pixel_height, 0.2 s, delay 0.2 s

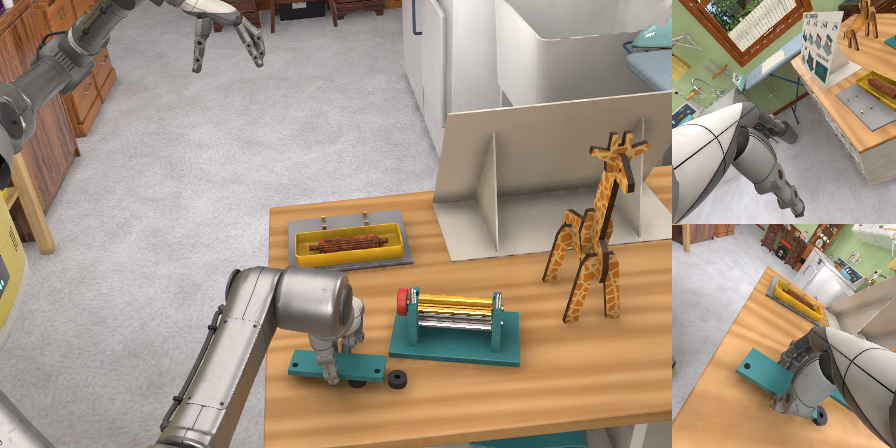R -62 733 746, 0 100 -1, 20 1 98, 40, tips 14 22 134, 26 78 135, 6 78 135, -11 46 60. L -256 492 1343, 0 100 0, -98 0 -17, 104, tips 9 10 133, 25 -112 135, 6 -113 135, -11 -113 131. Camera 758, -5 55 83, 100 8 0

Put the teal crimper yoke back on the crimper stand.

R334351045500500500485t502520495i499490498m500490497 L227063266500500500500
